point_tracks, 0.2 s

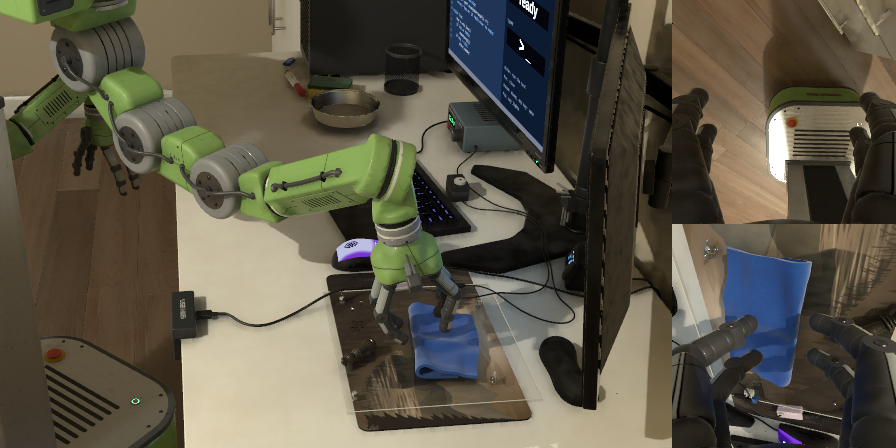R 119 138 1383, 22 83 51, -97 26 0, 44, tips 18 -30 147, 18 29 147, -18 30 147, -18 -29 146. L -513 -104 2187, -2 87 50, 81 31 -50, 126, tips 18 74 147, 18 -74 147, -18 -74 147, -18 74 147. Camera 1605, 2 -87 -50
0: (403.4, 251.7, 1.321)
1: (441.0, 315.3, 1.383)
2: (397.5, 327.0, 1.383)
3: (0.018, -0.030, 0.147)
4: (0.018, 0.029, 0.147)
5: (-0.018, 0.030, 0.147)
6: (-0.018, -0.029, 0.146)
10: (99.5, 127.0, 2.127)
11: (127.7, 185.9, 2.150)
12: (82.3, 167.1, 2.223)
13: (0.018, 0.074, 0.147)
14: (0.018, -0.074, 0.147)
15: (-0.018, -0.074, 0.147)
16: (-0.018, 0.074, 0.147)

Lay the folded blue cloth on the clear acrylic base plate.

0: (410.0, 241.3, 1.308)
1: (456.6, 303.6, 1.370)
2: (392.6, 320.2, 1.369)
3: (0.018, -0.046, 0.147)
4: (0.018, 0.046, 0.147)
5: (-0.018, 0.047, 0.147)
6: (-0.018, -0.046, 0.146)
10: (99.4, 126.9, 2.127)
11: (127.8, 185.8, 2.150)
12: (82.4, 167.1, 2.223)
